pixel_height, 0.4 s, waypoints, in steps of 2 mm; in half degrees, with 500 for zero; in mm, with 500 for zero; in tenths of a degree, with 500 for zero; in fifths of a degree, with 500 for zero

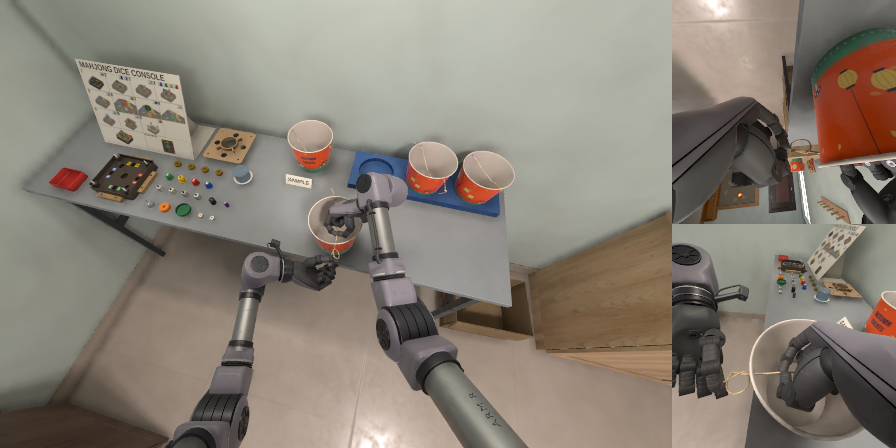R 1 691 328, -18 89 -43, -84 9 53, 0, tips 14 42 108, 21 49 109, 5 44 66, -12 40 58, -27 38 53. L 8 686 245, 93 -20 32, -29 -91 29, 0, tips 14 -42 108, 21 -48 109, 5 -45 63, -12 -43 56, -28 -40 51. Base. Head 0 62. Camera 1596, 0 88 47, 100 0 0

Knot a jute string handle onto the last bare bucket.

R337230460509503506500t502508495i499492494m500501498r500502498l500500499 L337260453503508499500t503492496i499508495m500500500r500500500l500500500 B500500500
